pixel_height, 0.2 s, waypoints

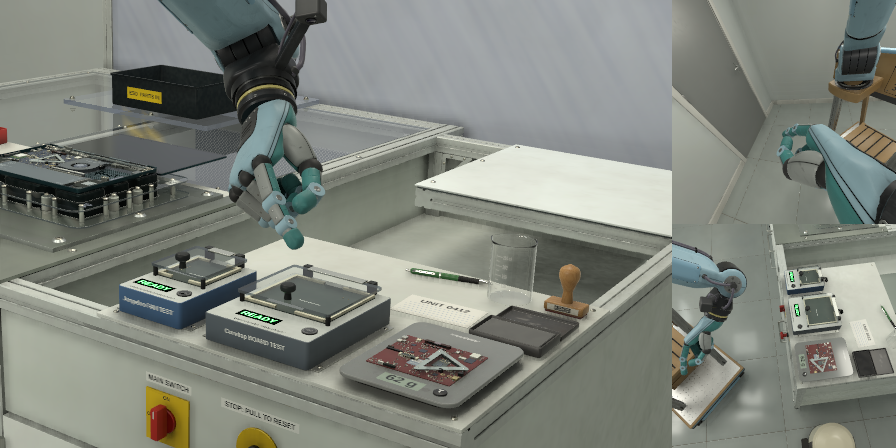R 4 303 1002, 67 66 -34, -56 14 -82, 0, tips 33 78 95, 29 110 121, 5 40 64, -10 38 58, -22 38 55. Camera 605, 1 29 96, 100 -4 0

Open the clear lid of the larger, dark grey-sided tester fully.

R317225290522509486500t500499500i500501500m500500500r500500500l500500500
